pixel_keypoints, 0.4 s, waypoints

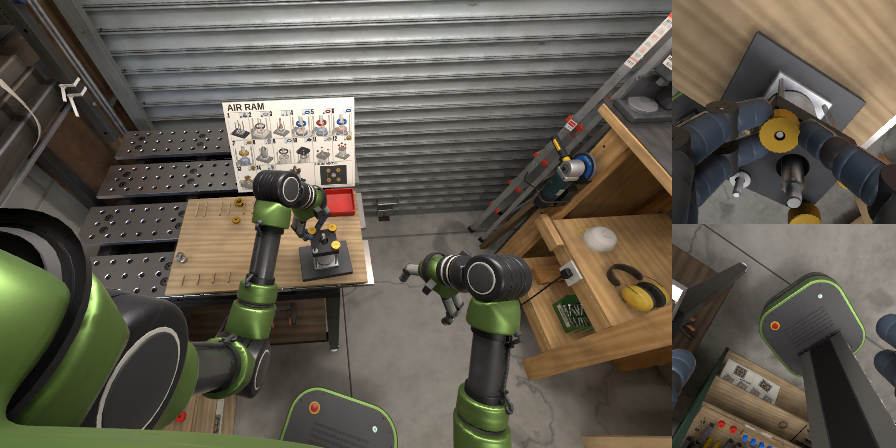R 204 165 698, 0 55 83, 69 60 -40, 109, tips 0 -64 146, 12 62 147, -12 63 147. L -63 16 836, 0 56 83, 80 -50 33, 14, tips 0 16 144, 12 -16 146, -12 -16 146. Base. Camera 859, 0 -56 -83

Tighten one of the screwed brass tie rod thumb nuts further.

R603573499565576501614639497t500500500i500500500m500500500 L473467499479505494473509504t500482491i500517493m500515494 B501500500
